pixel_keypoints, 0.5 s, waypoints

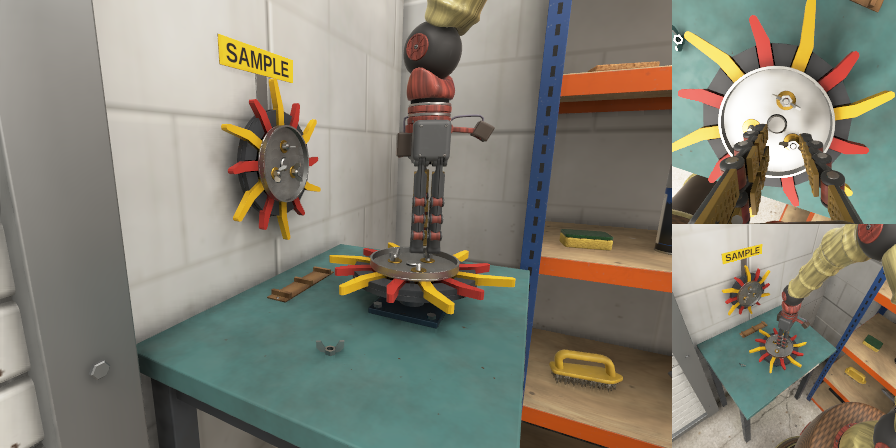R 141 21 582, 0 98 20, 9 -20 97, 35. Base. Camera 260, 0 -98 -21

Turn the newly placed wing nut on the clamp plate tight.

R608417496 B500500500
